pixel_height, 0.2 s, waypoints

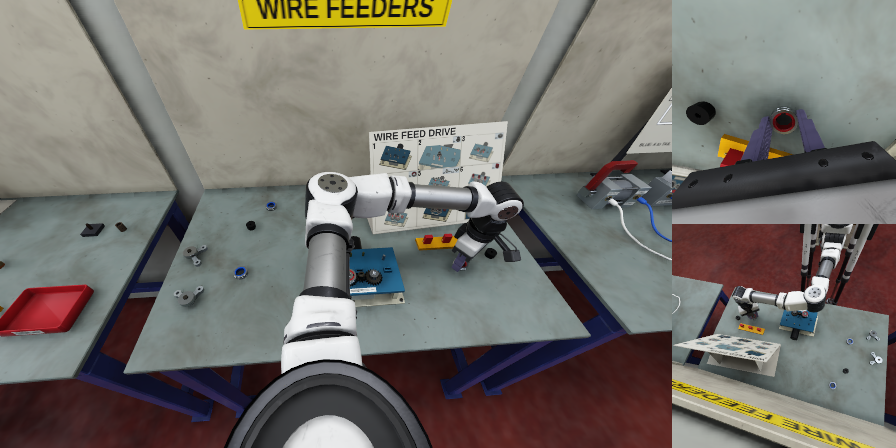R 345 578 401, 0 100 0, -78 0 -63, 35. Base. Head -4 47. Camera 600, 0 73 69, 100 0 0

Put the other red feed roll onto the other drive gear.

R459257049500490500490
